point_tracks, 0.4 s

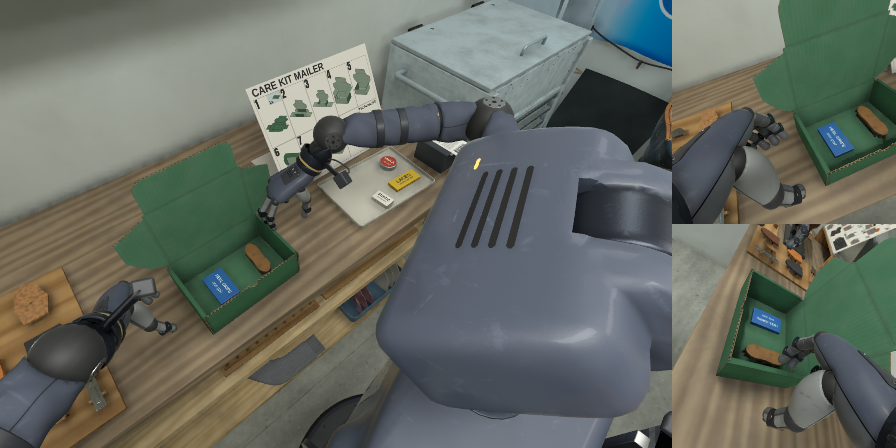R -108 -14 824, -5 63 78, -91 28 -29, 61, tips 15 9 124, 24 85 126, 6 85 125, -10 40 66, -21 39 59. L -309 153 631, 28 38 88, 66 60 -46, 62, tips 15 -8 124, 21 -85 126, 4 -85 125, -13 -86 121, -28 -88 109. Base. Camera 1578, 4 -63 -78
0: (284.7, 179.1, 0.731)
1: (304.2, 212.2, 0.836)
2: (270.8, 222.0, 0.813)
3: (0.015, 0.009, 0.124)
4: (0.024, 0.085, 0.126)
5: (0.006, 0.085, 0.125)
6: (-0.010, 0.040, 0.066)
7: (-0.021, 0.039, 0.059)
10: (100.4, 296.4, 0.525)
11: (169.2, 327.1, 0.612)
12: (149.0, 293.8, 0.650)
13: (0.015, -0.008, 0.124)
14: (0.021, -0.085, 0.126)
15: (0.004, -0.085, 0.125)
16: (-0.013, -0.086, 0.121)
17: (-0.028, -0.088, 0.109)
base: (0.000, 0.000, 0.000)

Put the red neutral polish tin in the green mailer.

0: (322.2, 158.5, 0.773)
1: (338.3, 194.4, 0.874)
2: (304.7, 199.4, 0.859)
3: (0.015, 0.008, 0.124)
5: (0.006, 0.086, 0.125)
6: (-0.010, 0.040, 0.065)
10: (100.5, 296.3, 0.525)
11: (169.2, 327.1, 0.612)
12: (149.0, 293.7, 0.650)
